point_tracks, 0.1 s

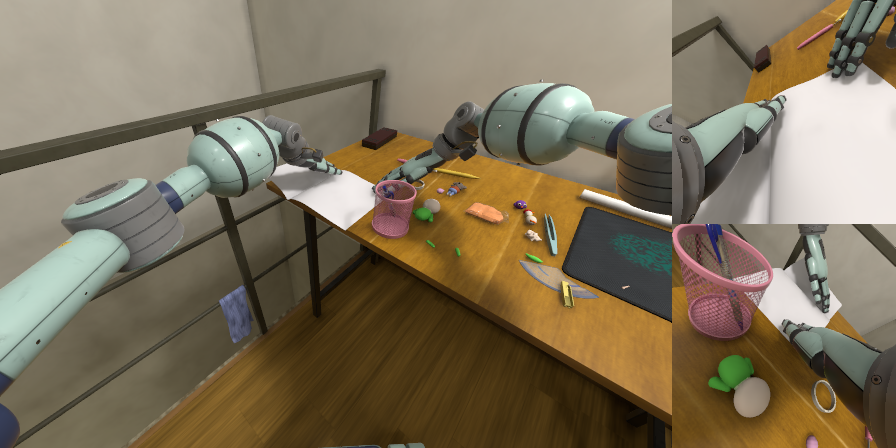R 199 -61 685, 11 80 59, -91 -15 38, 29, tips 55 104 74, 27 143 97, 5 153 102, -17 145 98. L -53 -86 729, -1 79 61, -43 55 -72, 29, tips 55 -104 74, 27 -143 97, 4 -153 102, -18 -145 97. Camera 1123, 0 -78 -63
0: (416.1, 154.6, 0.614)
1: (422.9, 200.3, 0.675)
2: (403.2, 198.1, 0.694)
3: (0.055, 0.104, 0.074)
4: (0.027, 0.143, 0.097)
5: (0.005, 0.153, 0.102)
6: (-0.017, 0.145, 0.098)
10: (313.7, 149.5, 0.656)
11: (311.2, 196.0, 0.712)
12: (319.8, 187.5, 0.747)
13: (0.055, -0.104, 0.074)
14: (0.027, -0.143, 0.097)
15: (0.004, -0.153, 0.102)
16: (-0.018, -0.145, 0.097)

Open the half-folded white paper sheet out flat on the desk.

0: (415.1, 156.3, 0.617)
1: (422.6, 201.5, 0.678)
2: (403.8, 199.7, 0.696)
3: (0.056, 0.104, 0.074)
5: (0.004, 0.149, 0.106)
6: (-0.017, 0.144, 0.098)
10: (312.6, 154.3, 0.666)
11: (310.3, 199.7, 0.723)
12: (318.7, 191.2, 0.757)
13: (0.056, -0.104, 0.074)
14: (0.027, -0.144, 0.097)
15: (0.004, -0.153, 0.103)
16: (-0.018, -0.145, 0.098)
